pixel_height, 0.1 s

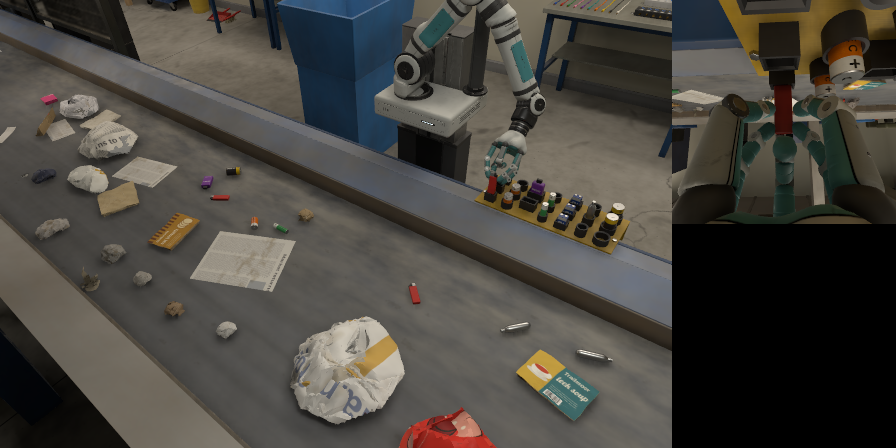R 431 960 1263, -51 62 -60, 9 -65 -75, 30, tips 0 -31 147, 29 -9 147, 12 13 149, 13 -17 93, -17 -7 149. Base. Camera 1189, -6 66 75, 100 8 0

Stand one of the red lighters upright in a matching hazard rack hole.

R494177218500500500485t500500500i500500500m492493496r500500500l509505495 B500500500
